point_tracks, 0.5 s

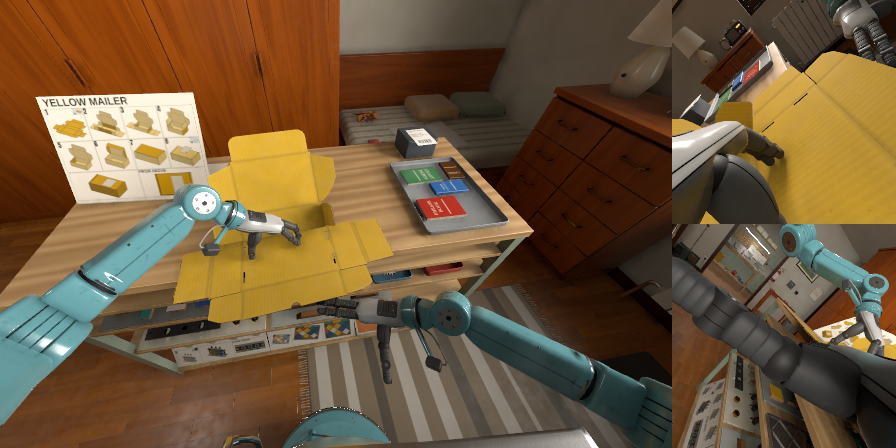R 47 240 565, -37 55 75, -90 -42 -14, 96, tips 122 1 32, 27 145 96, 5 153 103. L -158 63 614, 3 65 76, -93 30 -23, 96, tips 16 14 122, 21 -106 124, 4 -109 125. Base. Head -4 48. Camera 1333, 0 -67 -74
0: (380.2, 309.1, 0.475)
1: (375.6, 331.7, 0.573)
2: (332.8, 314.2, 0.557)
3: (0.122, 0.001, 0.032)
4: (0.027, 0.145, 0.096)
5: (0.005, 0.153, 0.103)
10: (262.5, 216.1, 0.523)
11: (252.1, 254.3, 0.601)
12: (295.8, 239.9, 0.628)
13: (0.016, 0.014, 0.122)
14: (0.021, -0.106, 0.124)
15: (0.004, -0.109, 0.125)
base: (0.000, 0.000, 0.000)
head: (-0.069, 0.840)

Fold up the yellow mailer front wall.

0: (380.2, 287.2, 0.441)
1: (379.0, 315.9, 0.537)
2: (332.2, 297.7, 0.527)
3: (0.122, 0.001, 0.031)
4: (0.027, 0.144, 0.097)
5: (0.002, 0.156, 0.097)
10: (264.1, 219.5, 0.533)
11: (254.3, 257.0, 0.609)
12: (295.3, 243.4, 0.636)
13: (0.019, -0.002, 0.126)
15: (0.002, -0.102, 0.127)
